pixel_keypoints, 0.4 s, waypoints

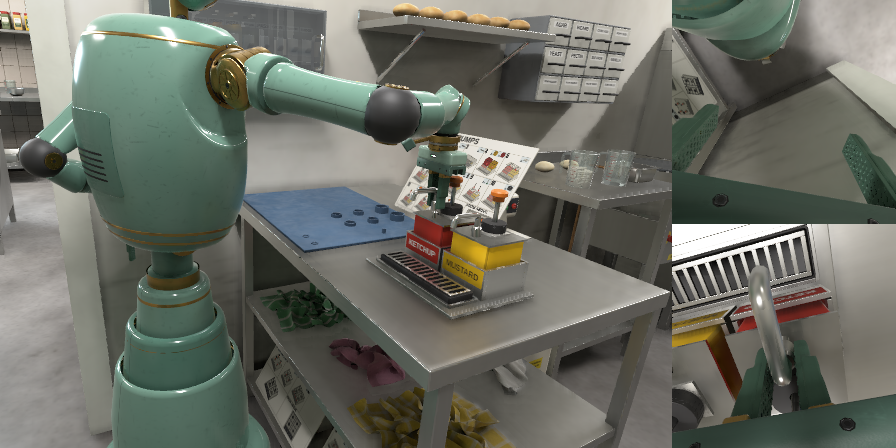R 227 -50 1027, -5 95 32, -47 -30 83, 19. L -560 105 1367, -6 94 33, -98 -11 14, 110. Base. Camera 1271, 5 -95 -32

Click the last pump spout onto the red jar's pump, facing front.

R605398504601477511595473497 L312495500 B500500500
